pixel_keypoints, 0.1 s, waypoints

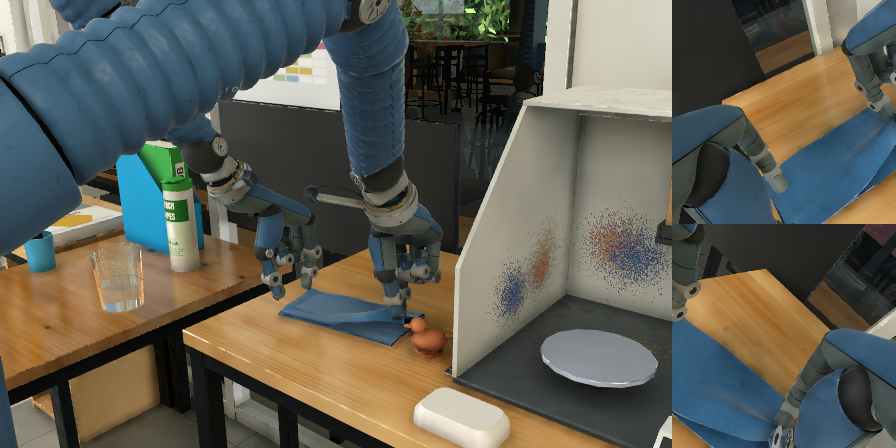R 117 146 1232, 4 97 23, 46 -23 86, 0, tips 27 62 197, 30 88 199, 11 72 101, -18 69 90. L -87 115 1331, 11 98 15, -68 19 -71, 27, tips 27 -38 198, 27 -112 200, 11 -70 119, -19 -64 107. Camera 585, -3 -95 -31

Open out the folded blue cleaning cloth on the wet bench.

R561523500560621500565615500t502525491i504477491m500500500r500500500 L448519502446614499465603503t500500500i500500500m500500500r500499500
